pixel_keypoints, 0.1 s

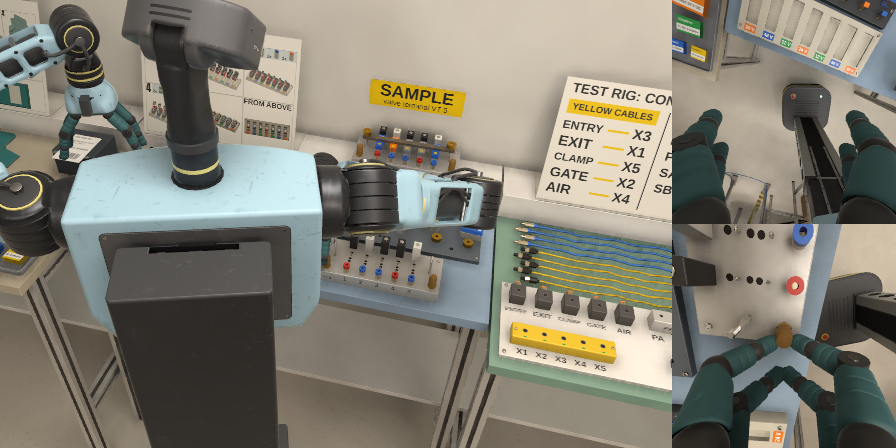R -41 68 1353, -4 75 66, -10 65 -75, 10, tips 18 -13 130, 19 13 130, -19 4 131, -19 -6 131. L -427 -143 1127, -4 75 66, 99 -4 11, 112, tips 19 66 131, 19 -66 131, -19 -66 131, -19 66 131. Base. Camera 992, 4 -75 -66

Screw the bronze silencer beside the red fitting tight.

R483482499482536501481552497t500498500i500502500m500502500r500498500 L254295500 B500500500
